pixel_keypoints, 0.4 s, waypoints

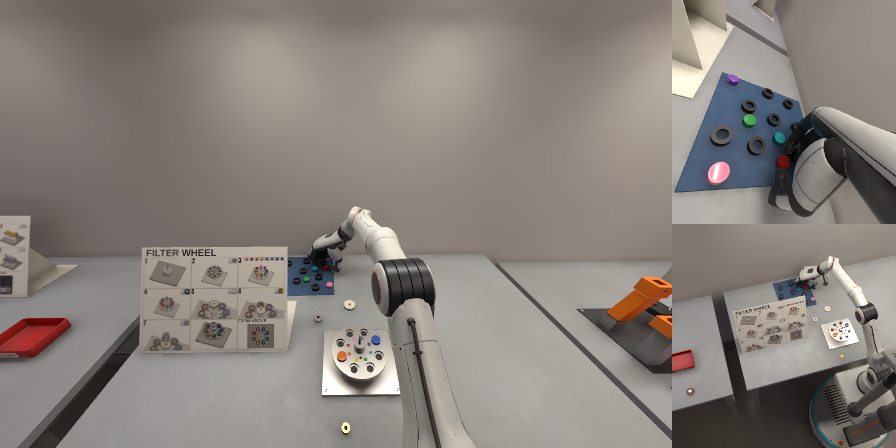R -45 195 966, 0 89 46, -90 -20 39, 17, tips 24 40 155, 24 94 156, 9 62 105, -14 57 94, -30 56 84. Base. Camera 629, 0 -88 -47

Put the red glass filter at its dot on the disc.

R488531501492568503486565498t500505500i500495500m500500500r500500500l499500500 B500500500
